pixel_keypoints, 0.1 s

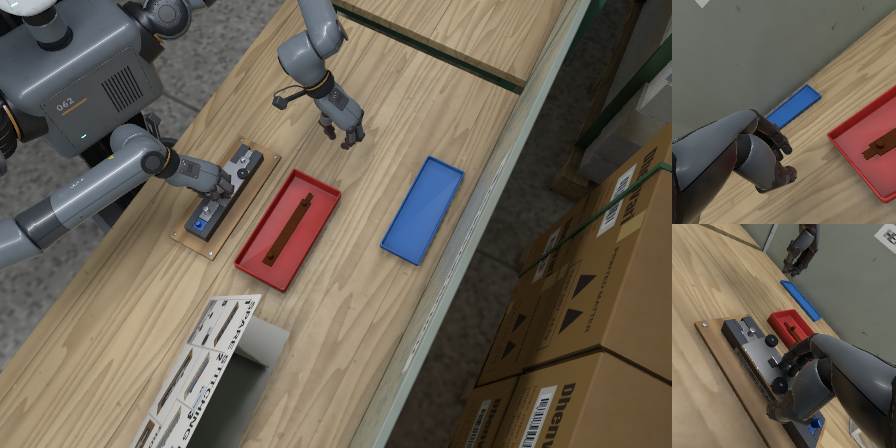R -284 -80 1180, -4 38 93, 99 10 0, 48, tips 17 15 124, 27 79 124, 6 79 125, -13 40 67. L 8 -191 1170, -3 37 93, -88 -45 15, 17, tips 17 -30 124, 25 -63 124, 6 -64 125, -13 -40 67. Base. Camera 1140, 3 -37 -93

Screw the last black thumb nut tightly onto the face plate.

R362405503360442502386445503t500504500i499496500m500494500r500500500 L505325500496367500509375500t500500500i500499500m500500500r500500500 B500500500
